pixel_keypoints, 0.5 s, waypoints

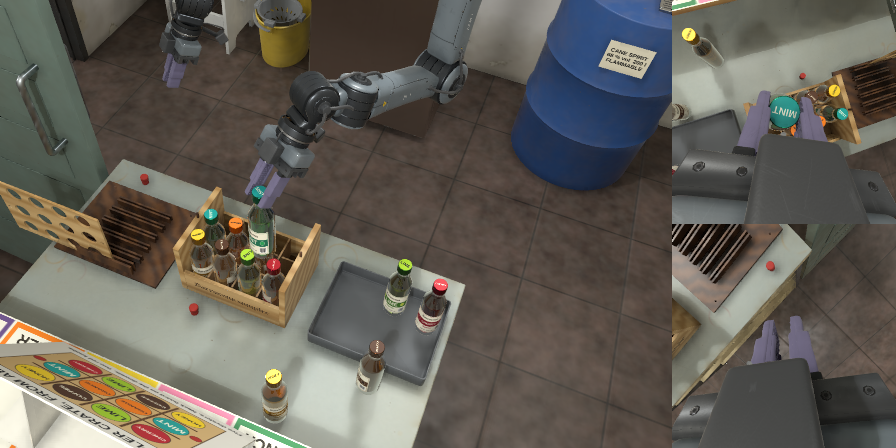R -391 -344 1489, -40 70 59, -52 -70 49, 15. L -138 -53 1141, -49 78 39, -66 -63 42, 29. Base. Camera 2134, 6 -60 -80

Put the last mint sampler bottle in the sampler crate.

R349217500339290500333277500 L478363535441432533453450537 B500500500
